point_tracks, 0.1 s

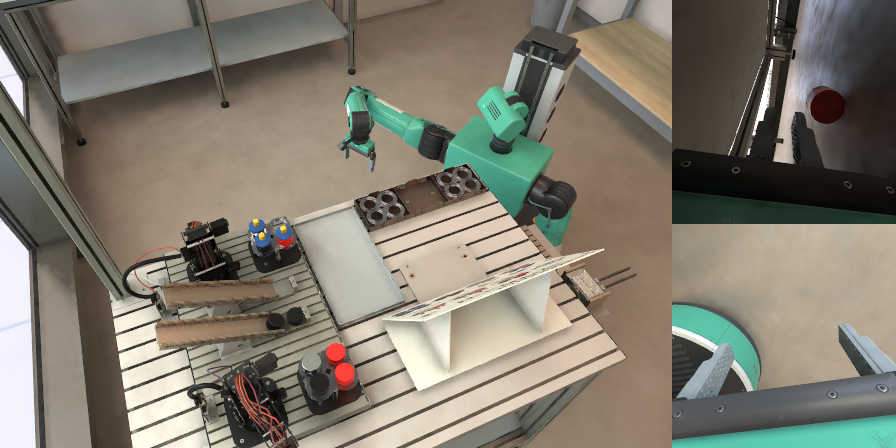R 91 -244 1982, 2 61 79, -79 -48 39, 110. L 381 612 1878, -81 46 -36, 3 65 76, 17. Base. Camera 1926, -1 -62 -78
0: (358.7, 138.3, 1.887)
1: (371.5, 168.3, 1.957)
2: (344.9, 153.9, 2.007)
10: (460.7, 369.2, 1.921)
11: (436.7, 389.3, 1.892)
12: (438.0, 385.3, 1.864)
base: (0.000, 0.000, 0.000)

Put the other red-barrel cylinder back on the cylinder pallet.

0: (358.8, 138.4, 1.887)
1: (371.6, 168.3, 1.957)
2: (344.9, 153.9, 2.007)
10: (456.0, 370.8, 1.917)
11: (432.2, 391.3, 1.888)
12: (433.4, 387.4, 1.859)
